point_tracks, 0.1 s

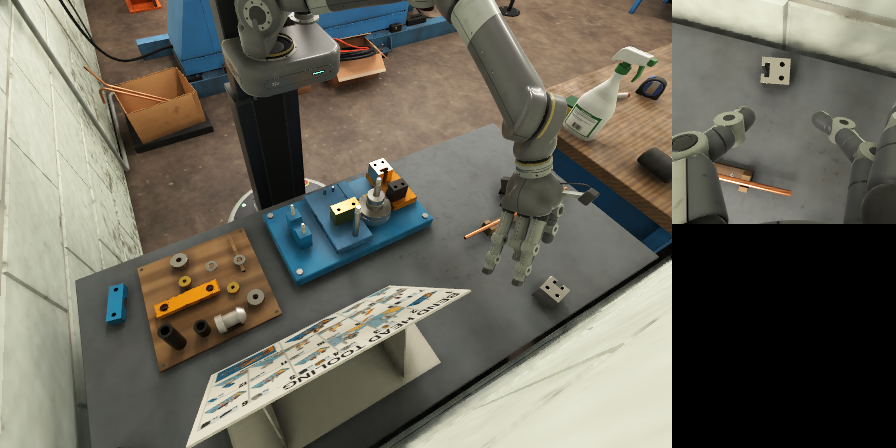R 423 46 722, 30 83 47, -78 50 -38, 63, tips 0 -45 176, 30 119 162, 0 42 178, -30 122 160. Base. Camera 729, 2 -59 -81
0: (533.7, 195.6, 0.665)
1: (545.7, 234.5, 0.738)
2: (524.0, 255.3, 0.706)
3: (0.000, -0.045, 0.176)
4: (0.030, 0.119, 0.162)
5: (0.000, 0.042, 0.178)
6: (-0.030, 0.122, 0.160)
base: (0.000, 0.000, 0.000)

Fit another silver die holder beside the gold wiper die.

0: (551.9, 211.4, 0.660)
1: (565.7, 249.5, 0.728)
2: (545.0, 271.6, 0.696)
4: (0.030, 0.122, 0.159)
5: (0.000, 0.043, 0.178)
6: (-0.030, 0.125, 0.156)
base: (0.000, 0.000, 0.001)
